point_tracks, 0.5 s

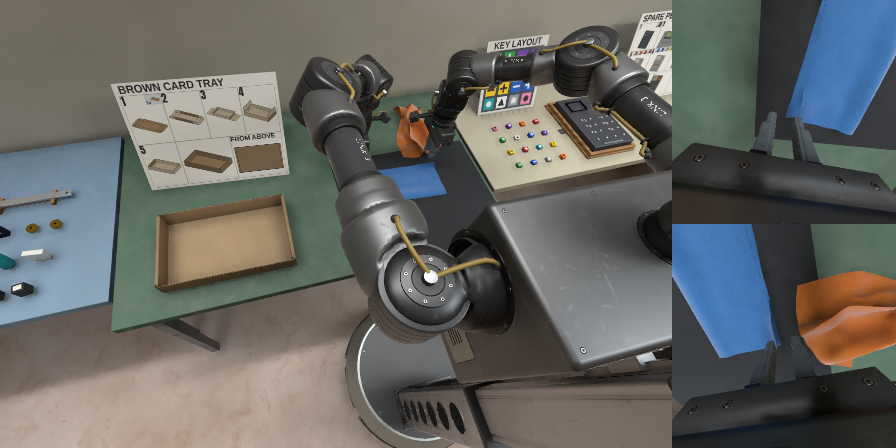R 303 -237 1020, -3 51 86, -20 -85 49, 22. L 59 -206 990, -3 52 86, 18 85 -50, 22. Base. Camera 1606, 4 -48 -88
0: (440.9, 120.3, 0.917)
1: (431.2, 154.4, 1.010)
2: (426.7, 144.9, 1.030)
10: (357.2, 127.6, 0.887)
11: (355.2, 162.3, 0.979)
12: (352.4, 152.3, 1.001)
base: (0.000, 0.000, 0.000)

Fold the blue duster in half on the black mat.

0: (440.9, 120.3, 0.917)
1: (431.2, 154.4, 1.009)
2: (426.7, 144.9, 1.030)
10: (357.8, 140.6, 0.882)
11: (356.6, 173.7, 0.976)
12: (351.0, 162.7, 0.997)
